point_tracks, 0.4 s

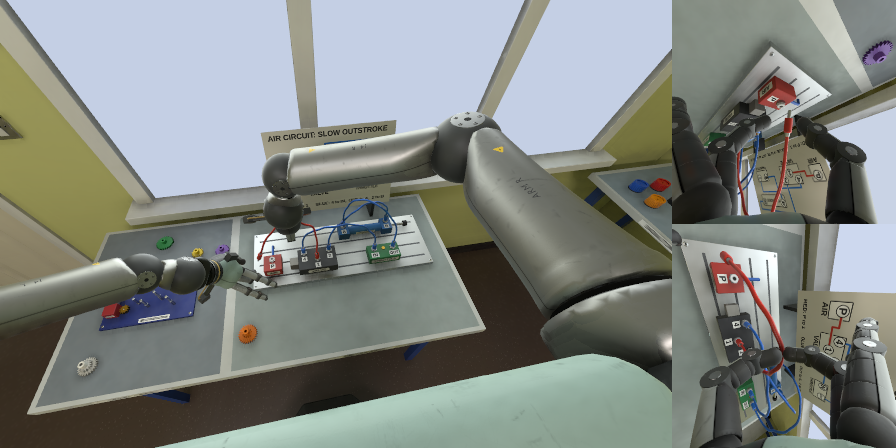R -133 -12 742, -14 7 99, -20 -98 4, 0, tips 0 -11 130, 23 87 141, 0 7 132, -23 82 143. L -261 127 789, 23 8 97, -76 -61 23, 29, tips 0 24 145, 23 -102 129, 0 -23 147, -23 -102 130. Base. Camera 839, 0 -62 -79
0: (285.0, 214.2, 0.624)
1: (287.4, 222.2, 0.742)
2: (286.0, 215.0, 0.742)
3: (0.000, -0.011, 0.130)
4: (0.023, 0.087, 0.141)
5: (0.000, 0.007, 0.132)
6: (-0.023, 0.082, 0.143)
10: (219.2, 269.8, 0.673)
11: (240.1, 260.9, 0.795)
12: (251.6, 271.8, 0.783)
13: (0.000, 0.024, 0.145)
14: (0.023, -0.102, 0.129)
15: (0.000, -0.023, 0.147)
16: (-0.023, -0.102, 0.130)
base: (0.000, 0.000, 0.000)

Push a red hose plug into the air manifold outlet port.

0: (285.2, 214.8, 0.622)
1: (287.6, 222.8, 0.740)
2: (286.2, 215.5, 0.741)
3: (0.000, -0.007, 0.127)
4: (0.023, 0.091, 0.138)
5: (0.000, 0.000, 0.127)
10: (219.7, 269.7, 0.674)
11: (240.6, 260.8, 0.796)
12: (252.0, 271.8, 0.784)
16: (-0.023, -0.103, 0.129)
